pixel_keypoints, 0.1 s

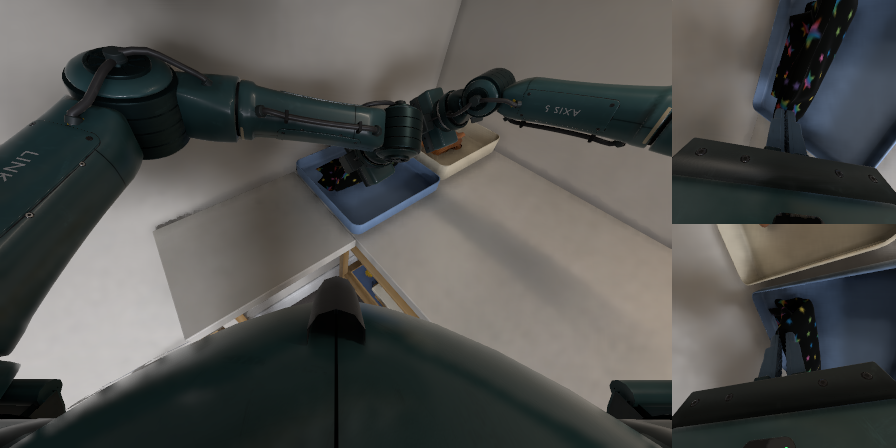R 155 -204 599, -44 4 90, 37 92 13, 8. L 27 -132 546, -28 -5 96, 51 84 19, 3. Base. Head 0 52. Camera 1252, 0 -62 -78

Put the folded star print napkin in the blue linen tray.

R609351508565377508568389506 L537401509518428508511411508 B500500500 E501499
